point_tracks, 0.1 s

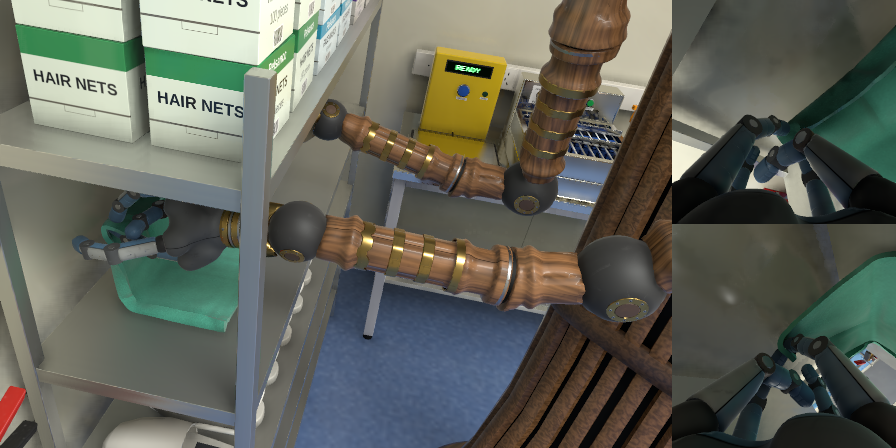R -279 -138 998, -94 25 -24, 35 54 -77, 0, tips 0 34 122, 12 -1 179, 0 54 179, -5 0 174. L -322 -9 785, -96 -7 25, 25 -50 83, 18, tips 0 -34 122, 2 0 172, 0 -72 179, -14 0 181. Camera 1571, 12 -84 -54
0: (248.4, 136.0, 1.028)
1: (185.3, 147.3, 1.006)
2: (186.7, 152.0, 0.990)
3: (0.000, 0.034, 0.122)
4: (0.012, -0.001, 0.179)
5: (0.000, 0.054, 0.179)
6: (-0.005, 0.000, 0.174)
10: (189.4, 222.2, 0.754)
11: (124.1, 210.4, 0.801)
12: (108.7, 223.0, 0.769)
13: (0.000, -0.034, 0.122)
14: (0.002, 0.000, 0.172)
15: (0.000, -0.072, 0.179)
16: (-0.014, 0.000, 0.181)

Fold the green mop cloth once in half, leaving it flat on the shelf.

0: (254.2, 137.9, 1.028)
1: (191.4, 150.0, 1.007)
2: (193.0, 155.0, 0.991)
4: (-0.003, 0.000, 0.169)
5: (0.000, 0.055, 0.179)
6: (0.001, 0.000, 0.171)
10: (197.2, 224.4, 0.754)
11: (131.8, 213.7, 0.802)
12: (116.6, 226.3, 0.770)
13: (0.000, -0.035, 0.123)
14: (-0.003, 0.000, 0.168)
16: (-0.009, 0.000, 0.179)
